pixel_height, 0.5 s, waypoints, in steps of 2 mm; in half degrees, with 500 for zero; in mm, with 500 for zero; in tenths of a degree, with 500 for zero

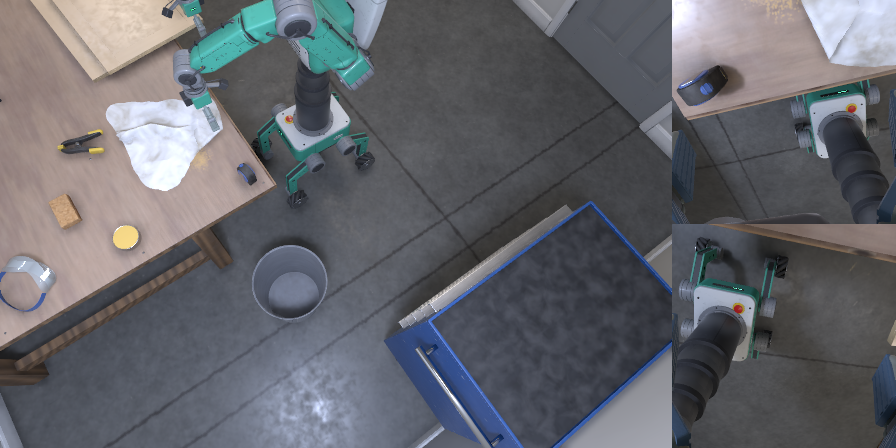R -421 1210 1123, 0 100 0, -54 0 84, 116. L -355 1205 777, 0 100 0, -54 0 84, 116. Base. Camera 2225, 5 95 32, 100 -5 0

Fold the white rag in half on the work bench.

R196026507500500500500 L205112510500500500500 B524509472
